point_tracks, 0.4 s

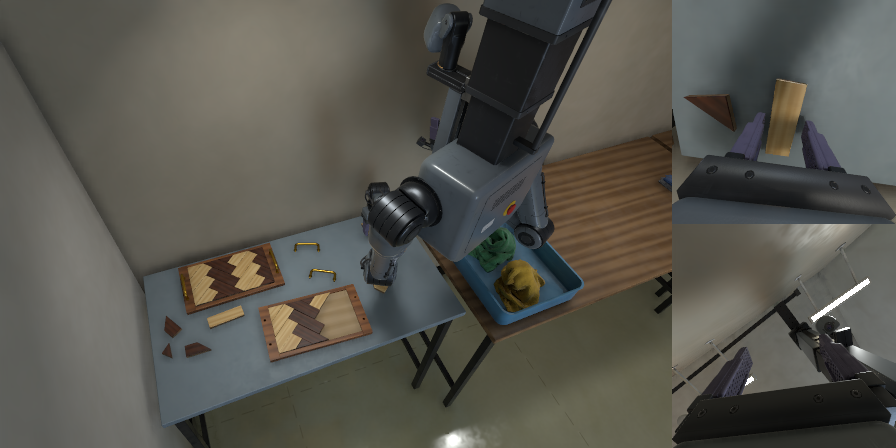R 343 -347 1319, -18 -68 -71, -69 60 -40, 94. L 147 21 1684, -4 66 75, -92 27 -29, 52. Camera 1305, 4 -66 -75
0: (443.8, 143.3, 1.405)
1: (454.7, 103.4, 1.342)
2: (433.3, 121.4, 1.296)
10: (374.9, 207.6, 1.594)
11: (363.5, 230.7, 1.674)
12: (379.6, 225.9, 1.695)

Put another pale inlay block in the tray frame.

0: (443.8, 143.4, 1.405)
1: (454.6, 103.4, 1.342)
2: (433.3, 121.5, 1.296)
10: (375.1, 208.1, 1.596)
11: (363.6, 231.2, 1.676)
12: (379.7, 226.3, 1.697)
